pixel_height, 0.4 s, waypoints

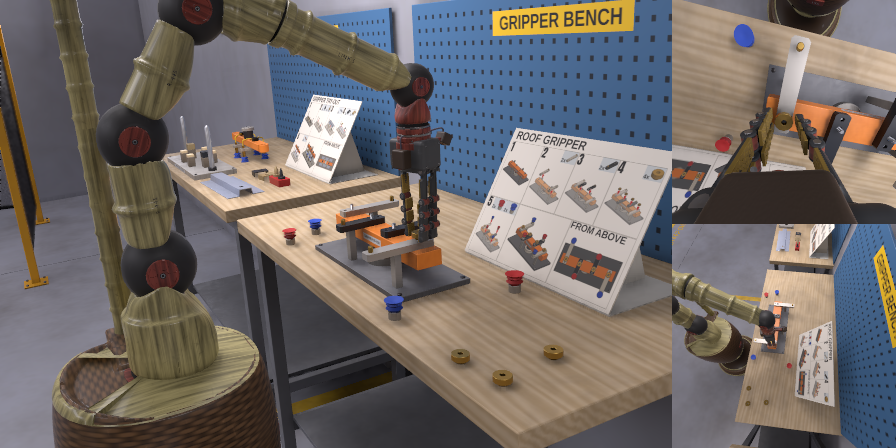R 130 397 1244, 0 100 0, -64 0 77, 36. Base. Camera 521, -2 29 96, 100 8 0

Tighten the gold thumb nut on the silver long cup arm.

R417227125500393500500
